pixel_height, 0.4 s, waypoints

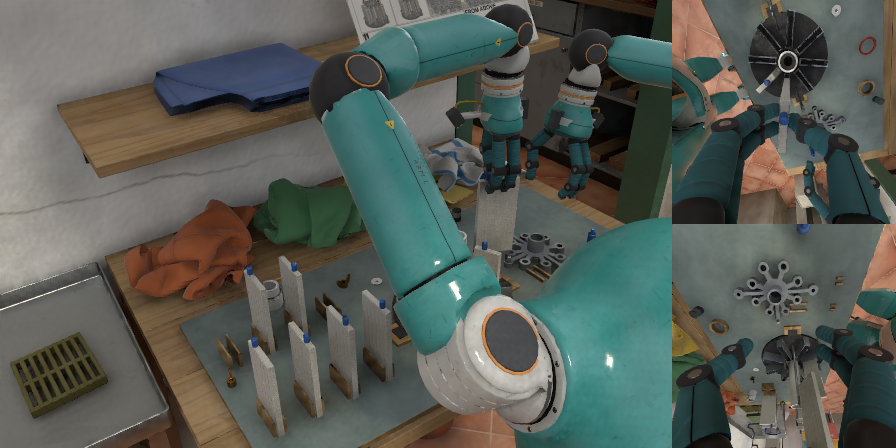R 355 565 1012, -22 97 -13, 51 0 -86, 69, tips 0 -44 146, 12 42 147, -12 43 146. L 223 486 881, 0 100 -4, -14 3 99, 4, tips 0 11 145, 12 -10 146, -12 -10 146. Base. Camera 753, -3 53 85, 100 6 0

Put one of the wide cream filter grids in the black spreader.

R549180188500500500501t500500500i500501500 L492213205500500500496t500479489i500517492m500517492
